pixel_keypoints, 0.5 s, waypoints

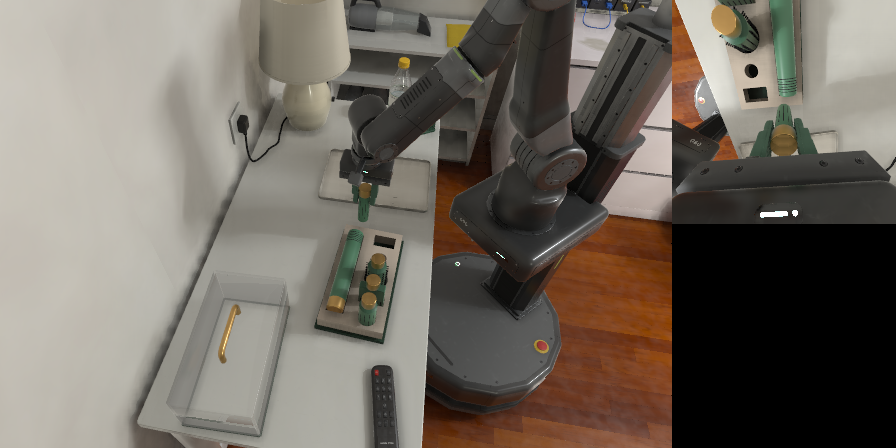R 66 -60 1074, 0 63 78, -97 -19 15, 28. Base. Camera 945, 1 -64 -77

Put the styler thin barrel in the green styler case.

R548444458549501463539499460 B500500500
